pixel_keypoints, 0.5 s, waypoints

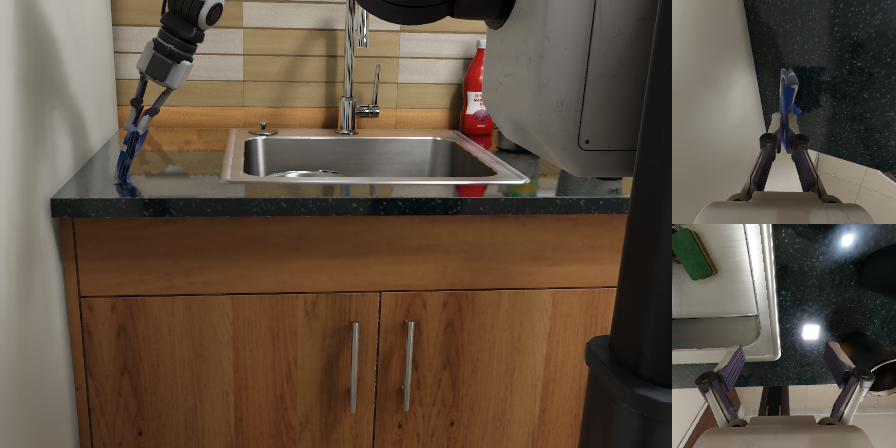R 343 -183 1325, -2 96 29, 99 -1 11, 96. L -324 -162 1186, -50 83 27, 87 48 13, 4. Camera 469, 3 -95 -30

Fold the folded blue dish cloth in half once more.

R694248500 L374294510338386507324370506
